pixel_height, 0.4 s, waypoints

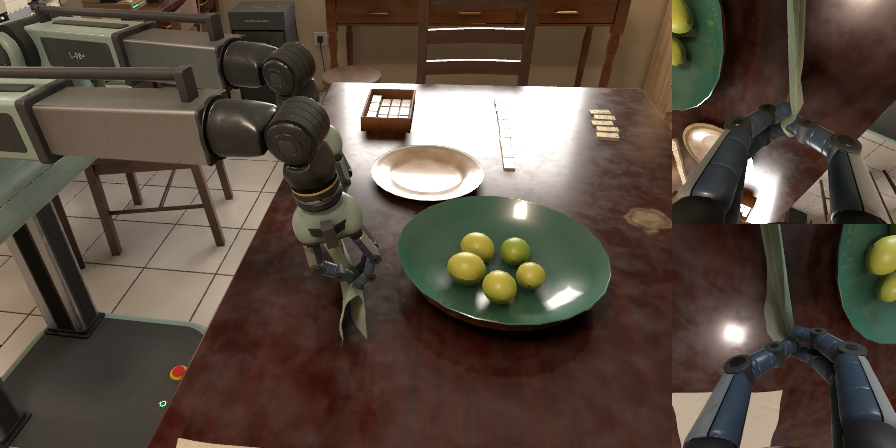R -8 504 579, 20 98 8, 97 -20 10, 0, tips 0 5 141, 12 15 144, -12 15 144. L -32 506 790, 20 98 8, -97 21 -10, 0, tips 0 10 142, 12 1 145, -12 -2 142. Camera 629, -3 58 82, 100 5 0

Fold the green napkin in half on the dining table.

R369256143500469477500t500517489i500486494m500485494 L316186141500469477500t500480490i500520489m500508496
